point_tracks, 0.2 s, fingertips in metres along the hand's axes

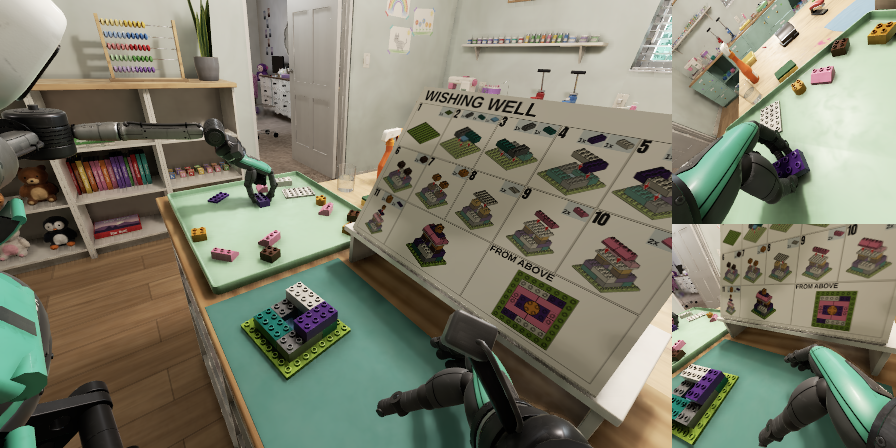R 97 180 364, -51 37 77, 71 -31 63, 96, tips 15 -12 123, 21 106 124, 4 106 125, -13 107 122, -28 104 102. L -220 -79 897, -4 88 47, -81 25 -53, 27, tips 15 -24 124, 24 -65 126, 6 -67 125, -9 -40 60, -20 -39 54. Camera 393, 4 -88 -48
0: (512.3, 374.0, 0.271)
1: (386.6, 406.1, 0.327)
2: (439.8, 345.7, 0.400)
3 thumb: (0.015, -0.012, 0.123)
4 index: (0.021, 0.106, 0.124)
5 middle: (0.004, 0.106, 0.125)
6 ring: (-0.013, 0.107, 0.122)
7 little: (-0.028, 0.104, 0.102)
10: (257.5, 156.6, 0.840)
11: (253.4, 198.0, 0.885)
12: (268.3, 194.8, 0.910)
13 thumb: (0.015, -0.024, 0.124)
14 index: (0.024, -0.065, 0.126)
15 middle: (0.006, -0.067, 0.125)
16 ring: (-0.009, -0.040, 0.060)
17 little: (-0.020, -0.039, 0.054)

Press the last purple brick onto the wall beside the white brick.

0: (512.4, 374.0, 0.271)
1: (386.7, 406.1, 0.327)
2: (439.9, 345.7, 0.400)
10: (257.5, 156.6, 0.840)
11: (255.8, 197.5, 0.889)
12: (266.0, 195.3, 0.906)
13 thumb: (0.017, -0.039, 0.121)
14 index: (0.023, -0.057, 0.124)
15 middle: (0.006, -0.060, 0.123)
16 ring: (-0.010, -0.040, 0.059)
17 little: (-0.020, -0.039, 0.053)
